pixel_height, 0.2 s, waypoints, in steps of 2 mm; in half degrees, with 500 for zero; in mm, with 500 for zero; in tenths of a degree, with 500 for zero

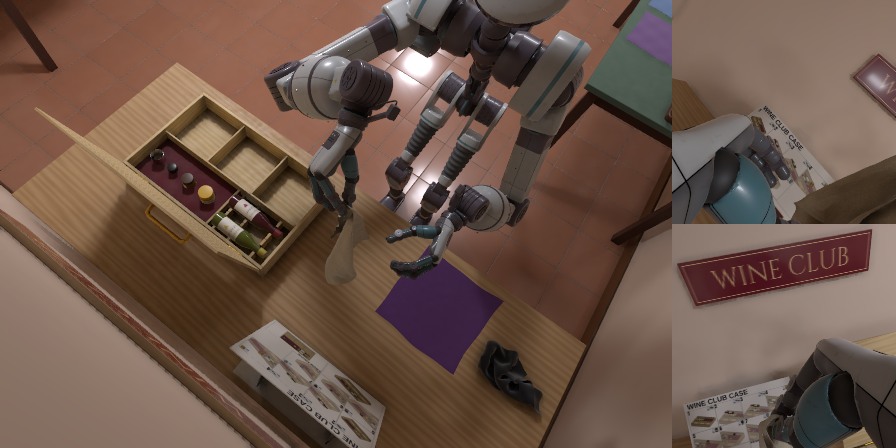R 82 840 409, 29 77 -57, -90 0 -45, 0, tips 21 50 153, 30 64 155, 6 61 152. L 243 1071 393, -97 20 -10, -10 1 99, 50, tips 21 -23 153, 30 -93 155, 6 -94 154. Base. Camera 2197, 7 91 40, 100 -8 0

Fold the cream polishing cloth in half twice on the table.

R339210678500507500500t505537482i499472487m501492495 L390248564501491501501t500500500i500501499m500500500 B500500500
